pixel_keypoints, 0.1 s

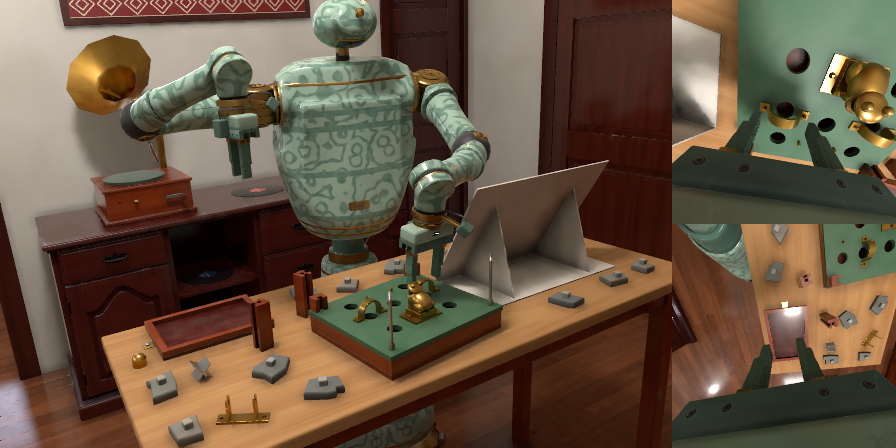R -200 -112 1206, 7 96 28, 59 19 -78, 34. L 186 110 1208, -2 92 39, -81 22 -54, 62. Base. Camera 555, -6 -96 -29

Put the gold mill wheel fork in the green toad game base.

R399323496399407496410410496 L590474492 B500500500
